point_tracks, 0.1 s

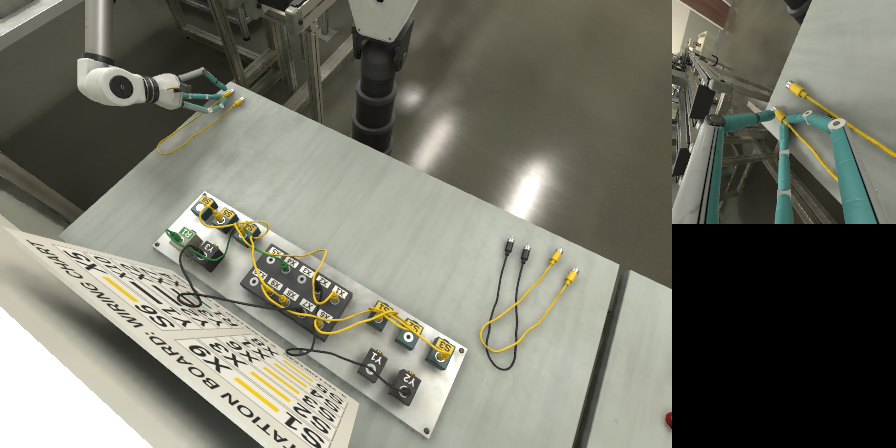R -333 -372 954, 53 -25 81, -39 77 50, 15, tips 0 -22 199, 9 5 200, -8 5 200. Base. Camera 688, -2 -46 -89
0: (182.9, 92.0, 0.857)
1: (221.8, 89.3, 0.945)
2: (219.1, 101.0, 0.963)
3: (0.000, -0.022, 0.199)
4: (0.009, 0.005, 0.200)
5: (-0.008, 0.005, 0.200)
base: (0.000, 0.000, 0.000)

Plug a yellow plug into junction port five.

0: (183.1, 92.1, 0.857)
1: (221.4, 91.8, 0.949)
2: (219.8, 98.6, 0.960)
3: (0.000, -0.021, 0.199)
4: (0.001, 0.004, 0.198)
5: (-0.002, 0.003, 0.199)
